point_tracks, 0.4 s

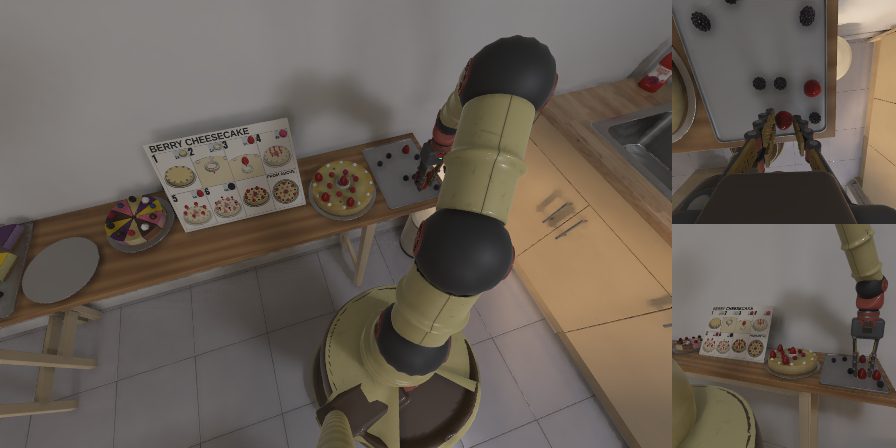R 314 -149 1013, 0 49 87, 97 -19 11, 29. Base. Camera 865, 0 -49 -87
0: (433.8, 157.9, 0.909)
1: (417.1, 182.4, 1.011)
2: (429.9, 179.9, 1.016)
base: (0.000, 0.000, 0.000)

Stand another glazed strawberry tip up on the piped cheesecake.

0: (440.0, 143.3, 0.853)
1: (422.5, 171.2, 0.954)
2: (434.4, 168.2, 0.961)
